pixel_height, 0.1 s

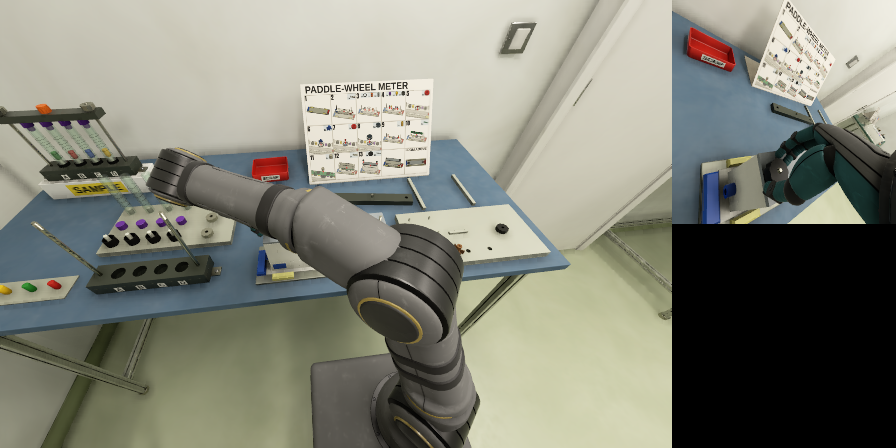R -144 391 358, 0 100 0, 69 0 72, 29, tips 11 18 105, 20 61 105, 5 59 105. Base. Head -7 47. Camera 529, 0 73 68, 100 0 0

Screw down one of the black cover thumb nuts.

R267225139500432500508t501496500i500503500m500505500 B500500500
